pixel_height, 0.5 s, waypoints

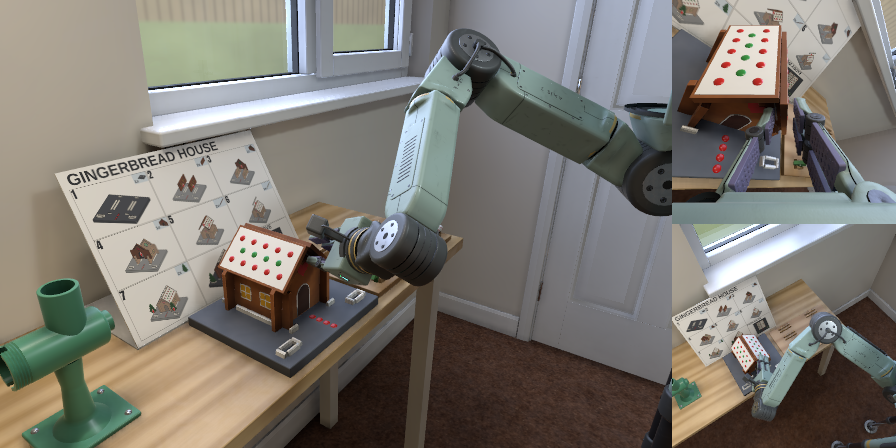R -24 340 705, -45 40 80, 41 -70 58, 23. Base. Camera 475, 0 38 92, 100 0 0

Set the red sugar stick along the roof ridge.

R329253141499497497503
